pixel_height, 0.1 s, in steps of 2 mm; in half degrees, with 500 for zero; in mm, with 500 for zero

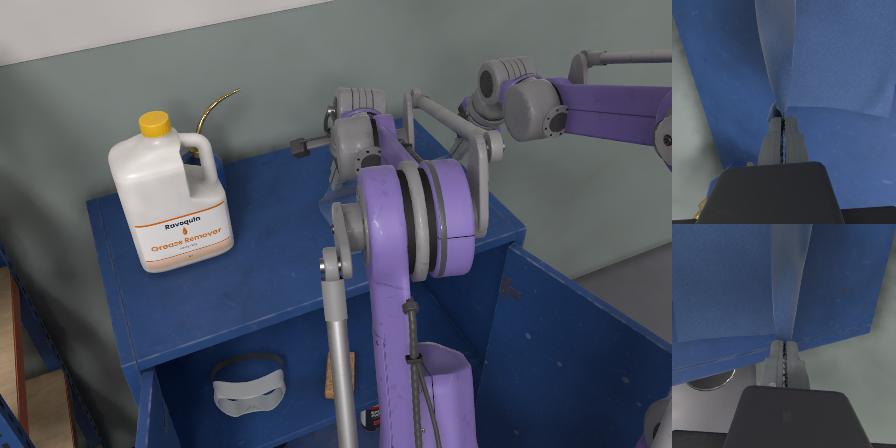R 210 677 981, -17 87 47, -29 -50 82, 2. L -20 677 898, -17 87 47, 30 50 -82, 2. Camera 1680, -2 65 76, 100 3 0

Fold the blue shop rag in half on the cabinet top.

R463169491505500502499 L341200491505500503499
